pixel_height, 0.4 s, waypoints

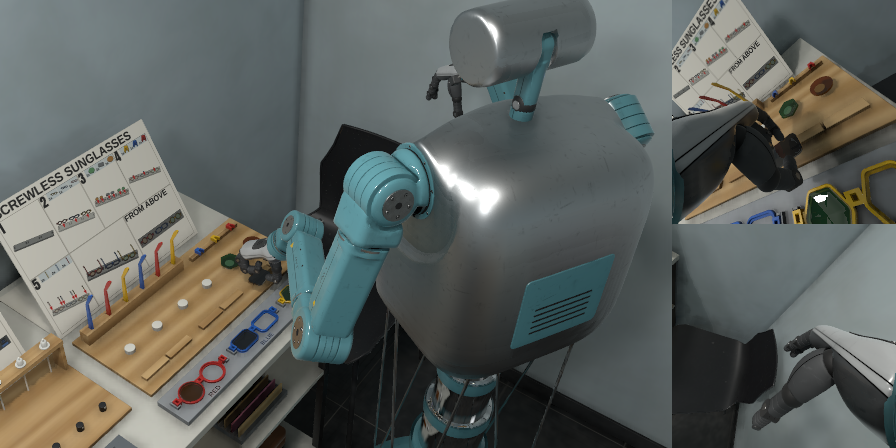R 314 956 1547, 0 100 0, -45 0 89, 96, tips 15 -12 123, 21 106 124, 4 106 125. L -90 1227 1237, 1 100 1, 92 0 -38, 17, tips 17 -24 107, 17 -68 108, 6 -44 65. Base. Camera 1264, 4 65 76, 100 -7 0

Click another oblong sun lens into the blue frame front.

R444107309 L262304036506517498485t500497499i500505499m500500500 B500500500
